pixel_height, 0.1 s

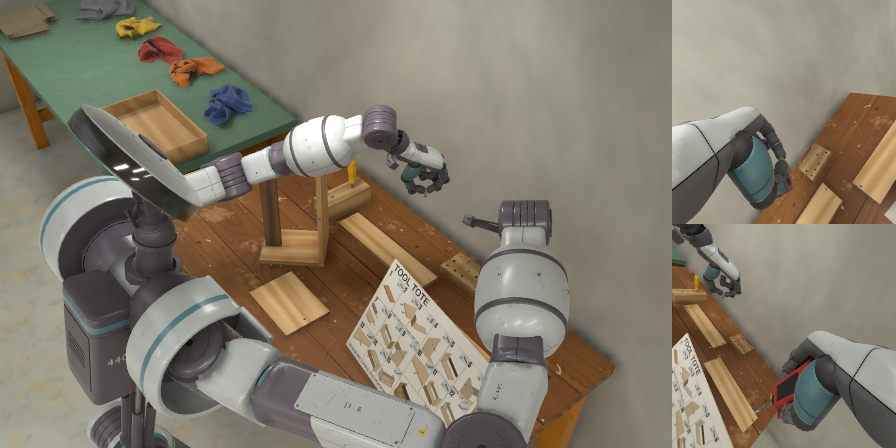R 355 995 991, 0 100 0, 50 0 87, 34, tips 6 29 151, 29 80 153, 7 88 154. L 218 1116 1400, 3 100 7, -97 4 -23, 0, tips 24 -48 132, 28 -71 135, 9 -55 79. Base. Camera 1500, -1 66 75, 100 1 0

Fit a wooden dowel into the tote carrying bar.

R514268504500500500485t514547483i500473489m500482494 L423191382499500501500t501497499i501504498m500500500 B500500500
